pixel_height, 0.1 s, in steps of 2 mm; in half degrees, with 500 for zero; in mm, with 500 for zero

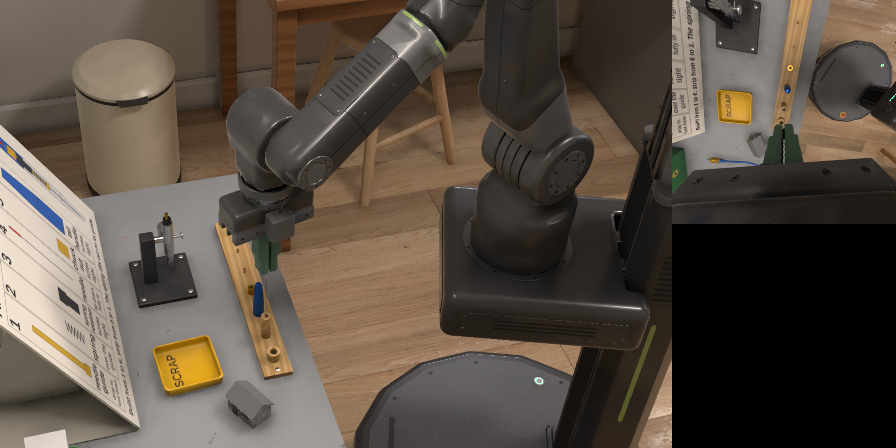R -41 1038 1025, 0 100 0, 85 0 52, 2. Camera 1991, 3 69 73, 100 -5 0

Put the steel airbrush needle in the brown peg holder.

R265267471500500500498
